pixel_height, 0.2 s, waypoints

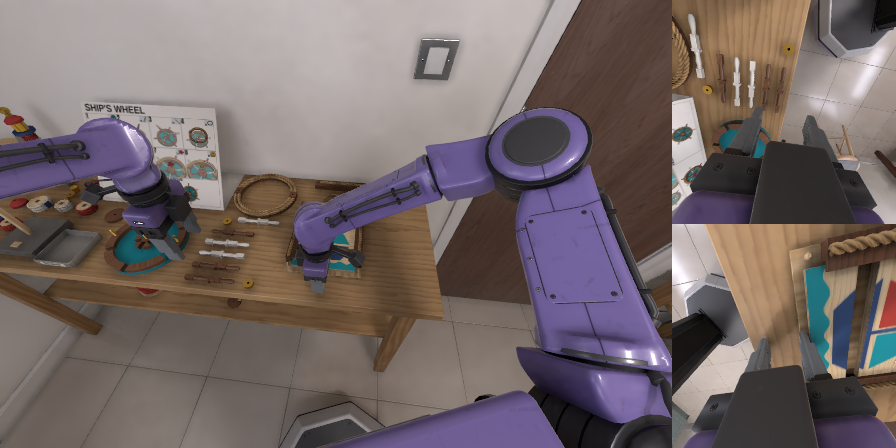R -39 570 318, 0 100 0, 12 0 99, 42. L -308 410 317, 0 100 0, -11 0 -99, 59. Base. Camera 593, 0 75 66, 100 0 0

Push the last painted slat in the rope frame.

R320275022500500500500 L183239183500499500500 B501500500
